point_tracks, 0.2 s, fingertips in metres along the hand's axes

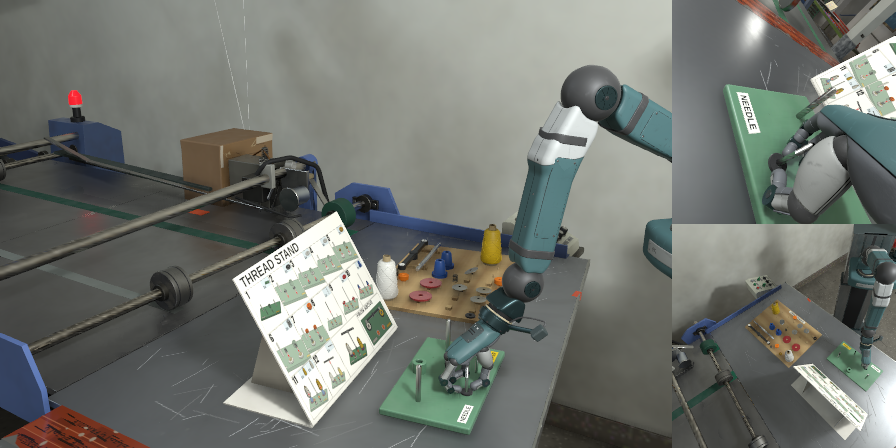R 244 318 1354, 2 95 32, -97 10 -23, 8, tips 18 31 106, 18 63 107, 6 45 63. Base. Camera 757, -2 -95 -32
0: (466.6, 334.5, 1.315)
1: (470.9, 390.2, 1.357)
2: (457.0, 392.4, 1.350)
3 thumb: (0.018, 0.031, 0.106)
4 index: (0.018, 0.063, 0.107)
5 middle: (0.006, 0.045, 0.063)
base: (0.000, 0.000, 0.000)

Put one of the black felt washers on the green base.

0: (466.9, 334.7, 1.315)
1: (470.2, 390.5, 1.357)
2: (458.2, 392.4, 1.351)
3 thumb: (0.018, 0.032, 0.106)
4 index: (0.019, 0.060, 0.107)
5 middle: (0.006, 0.044, 0.064)
